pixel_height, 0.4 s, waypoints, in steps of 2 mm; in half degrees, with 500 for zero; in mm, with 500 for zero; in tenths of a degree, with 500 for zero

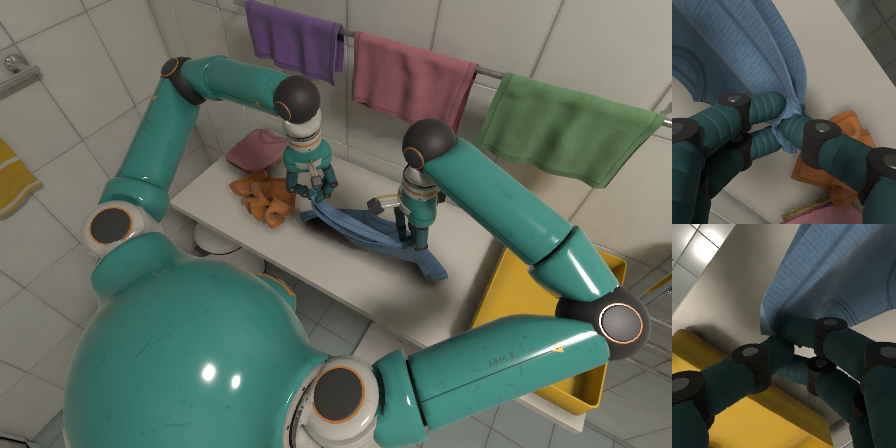R 126 585 414, 3 100 5, -22 -4 97, 0, tips 0 -3 141, 12 6 145, -12 1 143. L -59 586 529, 4 100 6, -97 5 -22, 0, tips 0 6 142, 12 -7 144, -12 -7 144. Base. Camera 1667, -2 79 61, 100 2 0

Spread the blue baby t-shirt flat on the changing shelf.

R412223565506500495500t500514492i500485493m500490495 L310178565506500496500t500484491i500513494m500513494
